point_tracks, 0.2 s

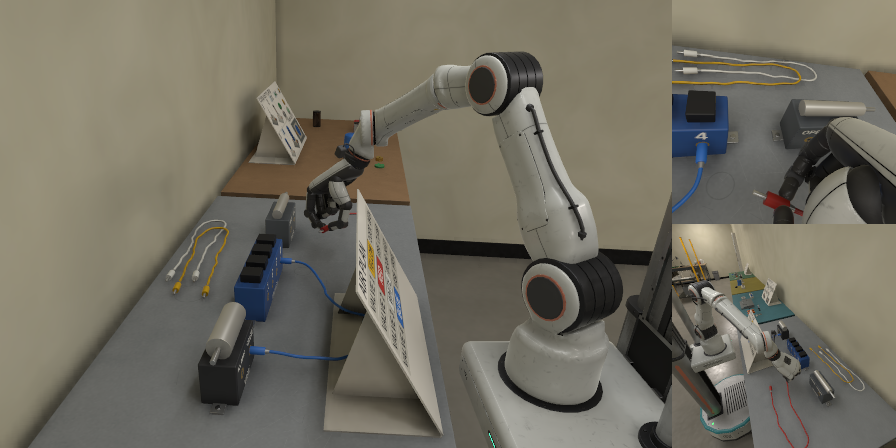R -20 20 1341, 2 99 13, -78 -6 63, 0, tips 24 52 153, 27 80 156, 9 64 89, -14 61 80, -31 60 72. Base. Camera 1509, 3 -91 -41
0: (326.1, 184.2, 1.326)
1: (330.3, 231.0, 1.335)
2: (324.3, 230.5, 1.348)
3: (0.024, 0.052, 0.153)
4: (0.027, 0.080, 0.156)
5: (0.009, 0.064, 0.089)
6: (-0.014, 0.061, 0.080)
7: (-0.031, 0.060, 0.072)
base: (0.000, 0.000, 0.000)

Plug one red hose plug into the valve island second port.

0: (321.5, 182.8, 1.302)
1: (325.6, 230.6, 1.307)
2: (320.2, 230.1, 1.322)
3: (0.028, 0.074, 0.142)
4: (0.031, 0.057, 0.142)
6: (-0.014, 0.062, 0.079)
7: (-0.031, 0.059, 0.073)
